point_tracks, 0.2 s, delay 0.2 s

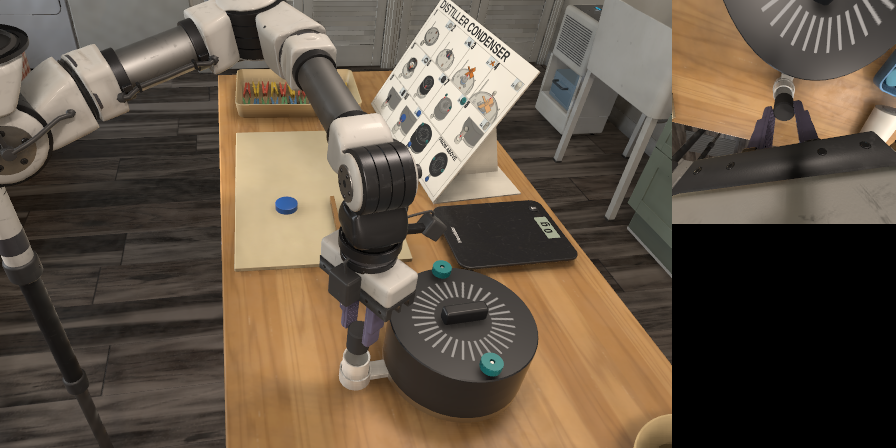R 30 127 678, -5 77 63, 66 50 -56, 28. Base. Camera 632, 5 -77 -63
0: (367.6, 254.1, 0.602)
1: (346.2, 313.8, 0.691)
2: (372.5, 336.9, 0.664)
base: (0.000, 0.000, 0.000)

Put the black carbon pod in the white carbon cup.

0: (367.2, 256.4, 0.605)
1: (353.3, 322.0, 0.687)
2: (364.3, 331.6, 0.676)
